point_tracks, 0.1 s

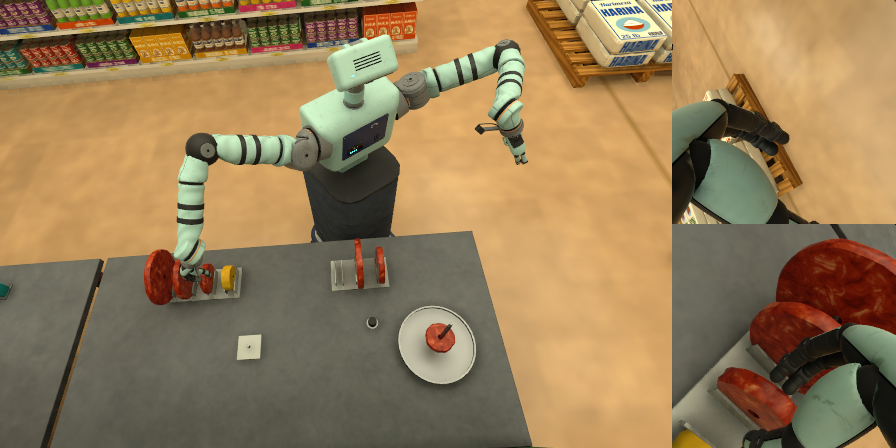R -450 176 1206, 35 41 84, -93 20 29, 39, tips 13 13 105, 20 65 105, 5 66 105. L 572 -239 1163, 34 -5 94, -49 -86 13, 75, tips 13 4 104, 20 -83 106, 5 -83 105. Base. Camera 2051, -6 -51 -86
0: (175.4, 264.1, 1.105)
1: (208.7, 273.9, 1.198)
2: (194.1, 276.8, 1.215)
3: (0.013, 0.013, 0.105)
4: (0.020, 0.065, 0.105)
5: (0.005, 0.066, 0.105)
10: (516.4, 143.6, 1.051)
11: (503.5, 137.1, 1.169)
12: (519.6, 161.6, 1.157)
13: (0.013, 0.004, 0.104)
14: (0.020, -0.083, 0.106)
15: (0.005, -0.083, 0.105)
base: (0.000, 0.000, 0.000)

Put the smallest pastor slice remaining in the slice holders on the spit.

0: (172.2, 254.5, 1.119)
1: (204.4, 266.6, 1.211)
2: (189.6, 269.7, 1.226)
3: (0.013, 0.014, 0.105)
10: (516.2, 143.5, 1.051)
11: (503.4, 137.0, 1.170)
12: (519.4, 161.5, 1.158)
13: (0.012, 0.005, 0.105)
